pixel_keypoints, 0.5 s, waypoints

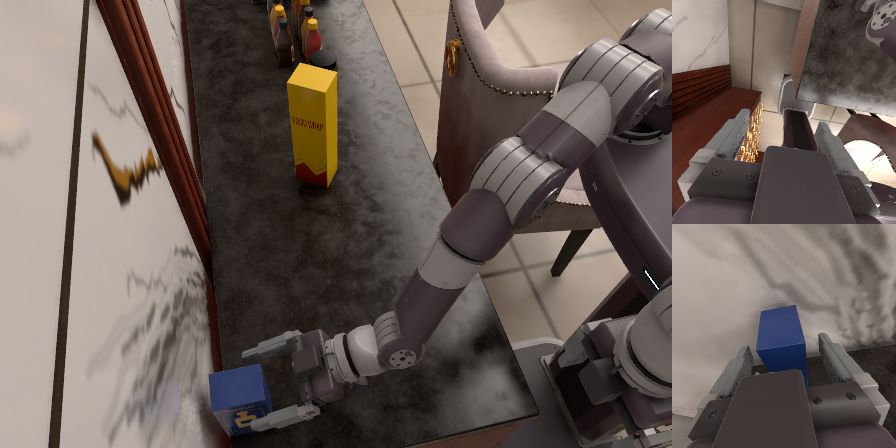R -117 244 795, -92 36 16, -22 -80 56, 94. L 284 195 585, 0 57 82, -22 -80 56, 94. Camera 914, 0 -57 -82

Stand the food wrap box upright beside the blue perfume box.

R527685489458781490445670490 L808707500733692500783845500
